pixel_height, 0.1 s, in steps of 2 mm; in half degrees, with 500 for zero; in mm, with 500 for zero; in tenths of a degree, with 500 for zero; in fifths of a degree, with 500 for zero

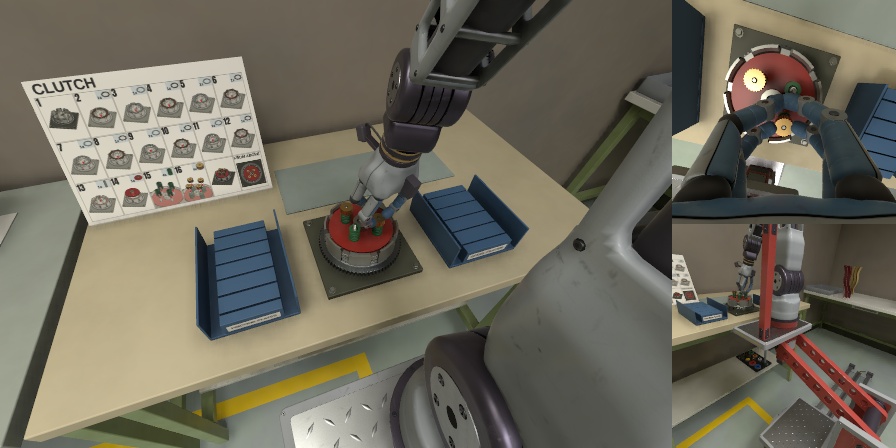R 71 396 378, -13 97 18, 82 0 57, 0, tips 18 -4 144, 18 4 145, -18 16 145, -18 -17 145. Base. Head -19 49. Camera 1374, 0 76 65, 100 0 0

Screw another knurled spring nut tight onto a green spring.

R375208490500538500501t500530478i500456462m500454467r500545469 B500500500
